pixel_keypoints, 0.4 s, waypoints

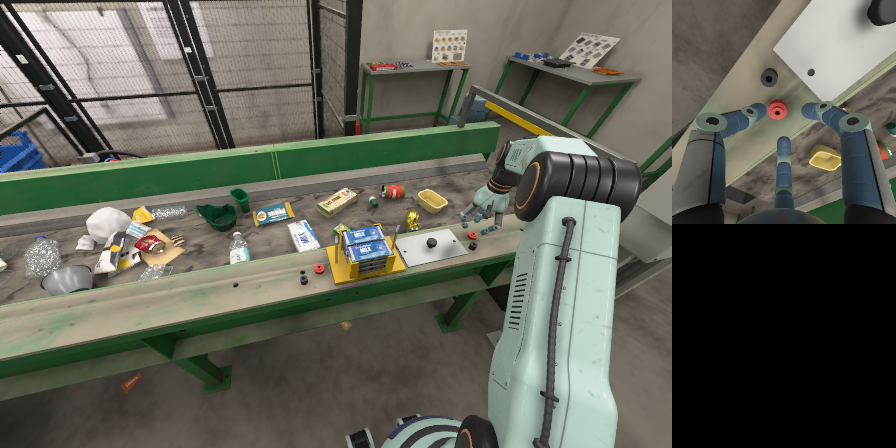R 464 3 803, -1 70 71, -47 -63 62, 47, tips 0 -31 147, 27 16 147, -27 15 147. Base. Camera 639, 0 -70 -71

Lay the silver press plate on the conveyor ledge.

R658460511650512507631491514t500500500i500500500m500500500 B499500500
